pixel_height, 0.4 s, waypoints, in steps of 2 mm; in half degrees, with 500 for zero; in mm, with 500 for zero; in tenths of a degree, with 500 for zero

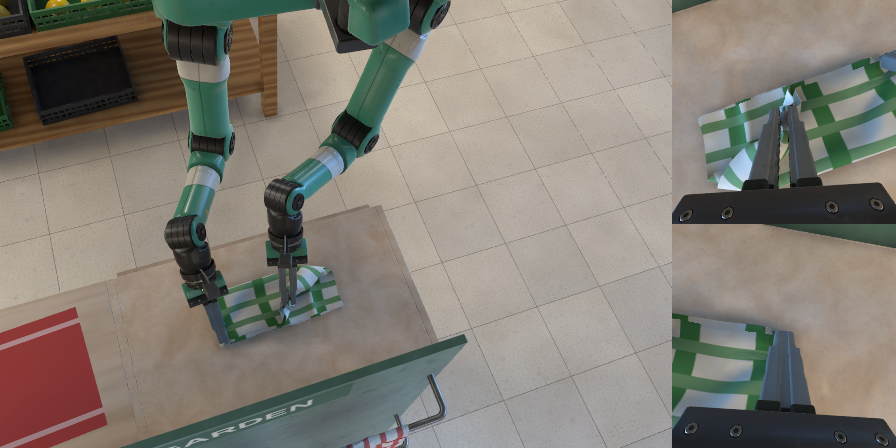R -131 1330 399, 27 76 -59, -91 0 -42, 0. L 3 1307 477, 6 85 -53, -99 0 -12, 7. Base. Camera 2488, 7 89 45, 100 -8 0

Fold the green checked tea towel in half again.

R221335578500500500501 L283299583500499500499 B500500500
